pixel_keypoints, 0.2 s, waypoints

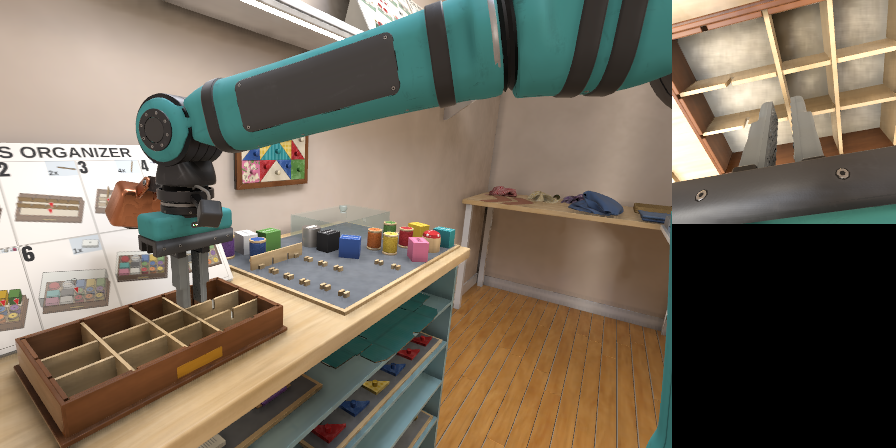R -203 100 499, -4 97 22, -61 15 -78, 14. Camera 1136, 4 -97 -22

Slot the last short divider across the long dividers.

R363438545377554544358564541
